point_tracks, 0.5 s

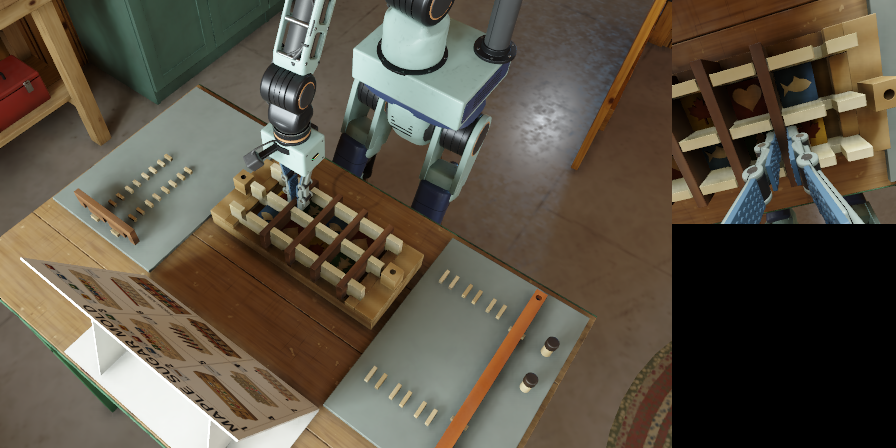R -73 -51 1154, 0 57 82, -80 -50 34, 11. Base. Camera 999, 1 -57 -82
0: (293.6, 155.5, 1.056)
1: (303.5, 200.4, 1.149)
2: (291.1, 192.8, 1.160)
base: (0.000, 0.000, 0.000)

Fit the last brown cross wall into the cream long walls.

0: (293.5, 155.1, 1.055)
1: (306.6, 202.0, 1.146)
2: (288.0, 190.6, 1.161)
